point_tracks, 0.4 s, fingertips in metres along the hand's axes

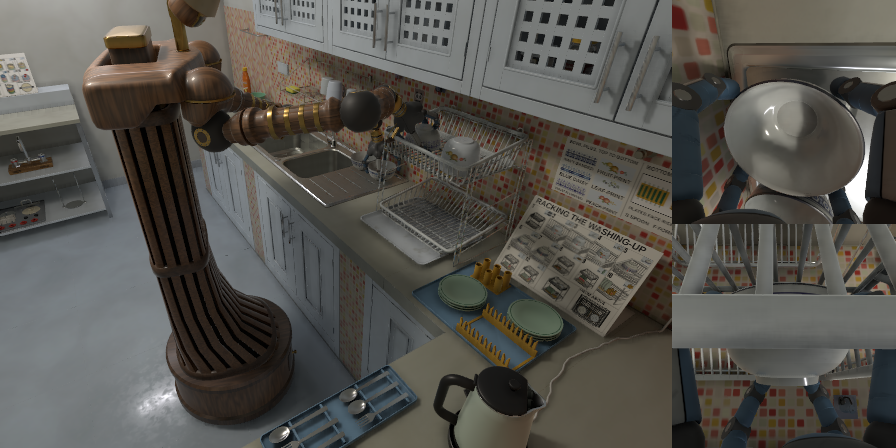R 360 -370 1631, 67 28 68, -2 -92 40, 121, tips 0 -98 177, 102 6 178, 0 43 179, -38 6 178. L 249 -290 2156, 23 74 64, -20 67 -71, 142, tips 0 84 179, 81 0 179, 0 -78 179, -83 0 179. Base. Camera 980, 0 -84 -54
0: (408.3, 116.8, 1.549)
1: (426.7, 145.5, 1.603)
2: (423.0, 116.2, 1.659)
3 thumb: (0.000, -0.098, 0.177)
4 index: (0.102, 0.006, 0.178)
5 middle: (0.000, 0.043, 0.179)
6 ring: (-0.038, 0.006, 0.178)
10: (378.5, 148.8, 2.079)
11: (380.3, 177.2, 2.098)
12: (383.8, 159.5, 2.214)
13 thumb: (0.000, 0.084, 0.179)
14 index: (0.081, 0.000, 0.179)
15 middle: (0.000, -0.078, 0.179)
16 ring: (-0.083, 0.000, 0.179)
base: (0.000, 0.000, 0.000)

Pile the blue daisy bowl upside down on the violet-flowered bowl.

0: (408.9, 115.2, 1.547)
1: (423.5, 145.5, 1.601)
2: (421.9, 121.0, 1.661)
3 thumb: (-0.001, -0.069, 0.180)
4 index: (0.068, 0.009, 0.181)
5 middle: (0.005, 0.008, 0.162)
6 ring: (-0.010, 0.004, 0.165)
10: (378.4, 148.7, 2.080)
11: (380.3, 176.9, 2.100)
12: (383.7, 159.7, 2.212)
13 thumb: (0.000, 0.080, 0.179)
14 index: (0.073, 0.000, 0.179)
15 middle: (0.000, -0.077, 0.179)
16 ring: (-0.080, 0.000, 0.179)
